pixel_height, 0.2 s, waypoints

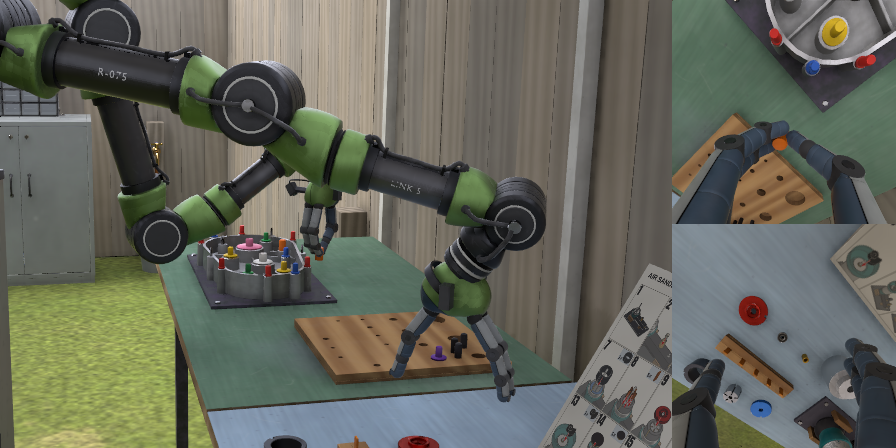R 160 434 1145, 0 100 -1, 90 0 -44, 126, tips 0 -75 146, 12 74 147, -12 74 147. L -23 433 1859, -5 100 -8, 54 9 83, 3, tips 0 11 145, 12 -3 145, -12 -15 147. Base. Camera 567, 1 20 98, 100 -3 0

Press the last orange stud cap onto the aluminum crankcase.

R450376134 L300239136500490500497t500494498i500501500m500509497 B500500500
